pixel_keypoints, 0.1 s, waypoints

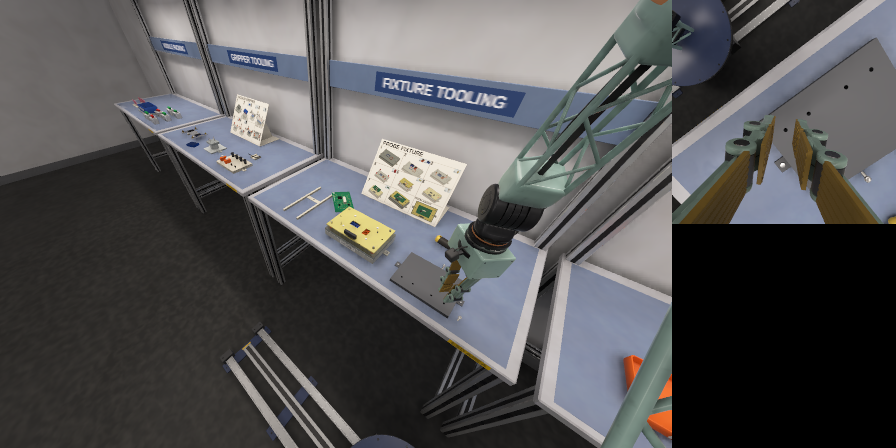R 348 210 694, -2 72 69, -8 -69 72, 24. Camera 1590, 0 -73 -68

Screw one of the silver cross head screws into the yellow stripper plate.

R642580464630624466620604468
